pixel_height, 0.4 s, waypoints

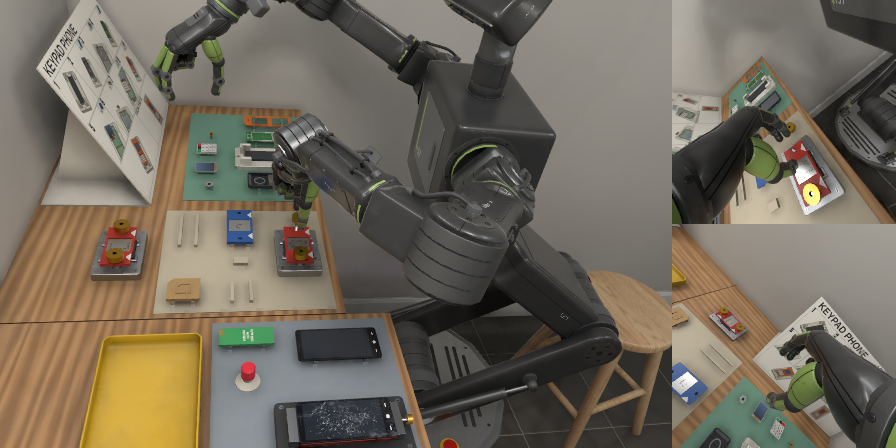R -198 435 925, 0 100 0, -92 0 -39, 62, tips 15 8 124, 24 85 125, 7 85 125, -10 41 66, -21 39 60. L 10 584 799, 1 100 -1, 5 -1 -100, 36, tips 15 -22 124, 24 -73 125, 6 -73 125, -10 -40 66, -21 -39 59. Camera 656, 7 60 80, 99 -12 0

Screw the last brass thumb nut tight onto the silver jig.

R191089221500500500501t500500500i500500500m500500500r500500500l500500499 L300200066500454501503t500501500i499499500m500500500r499500500l500499500
